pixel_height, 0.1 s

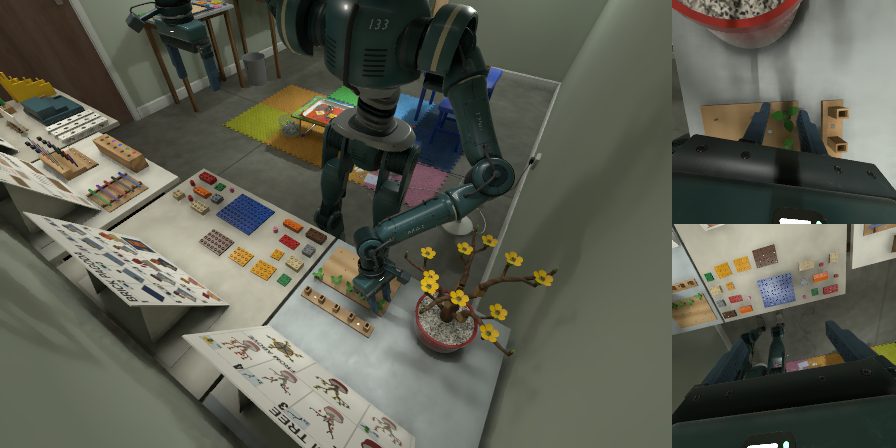R -332 324 741, 0 100 0, -83 0 56, 110. L 124 750 366, 23 94 -25, -75 0 -66, 38. Base. Camera 779, 0 76 65, 100 -1 0

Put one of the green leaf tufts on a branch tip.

L380302029500500500489 B500500500
